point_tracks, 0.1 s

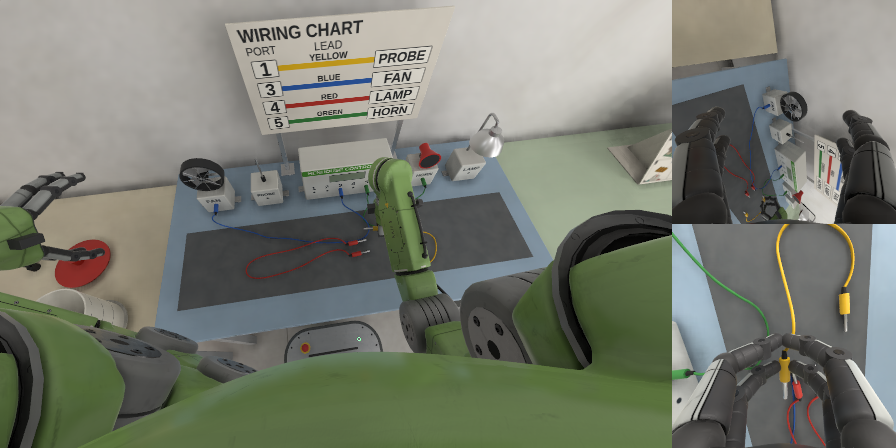R 152 8 786, 13 44 89, 5 89 -45, 0, tips 19 -7 144, 18 5 143, -18 12 146, -18 -11 146. L -488 -14 485, 1 -31 95, 4 -95 -31, 126, tips 18 74 147, 18 -74 147, -18 -74 147, -18 74 147. Base. Head -9 63. Camera 775, 0 -45 -89
0: (386.4, 205.8, 0.679)
1: (384.2, 222.5, 0.790)
2: (385.1, 228.4, 0.781)
3: (0.019, -0.007, 0.144)
4: (0.018, 0.005, 0.143)
5: (-0.018, 0.012, 0.146)
6: (-0.018, -0.011, 0.146)
10: (-3.1, 239.4, 0.371)
11: (65.7, 176.9, 0.462)
12: (86.7, 251.2, 0.508)
13: (0.018, 0.074, 0.147)
14: (0.018, -0.074, 0.147)
15: (-0.018, -0.074, 0.147)
16: (-0.018, 0.074, 0.147)
base: (0.000, 0.000, 0.000)
head: (-0.149, 1.099)

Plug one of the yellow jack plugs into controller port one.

0: (378.3, 201.4, 0.682)
1: (376.8, 219.4, 0.793)
2: (376.6, 225.2, 0.784)
3: (0.019, -0.003, 0.142)
4: (0.018, -0.001, 0.140)
5: (-0.018, -0.003, 0.139)
6: (-0.018, 0.004, 0.140)
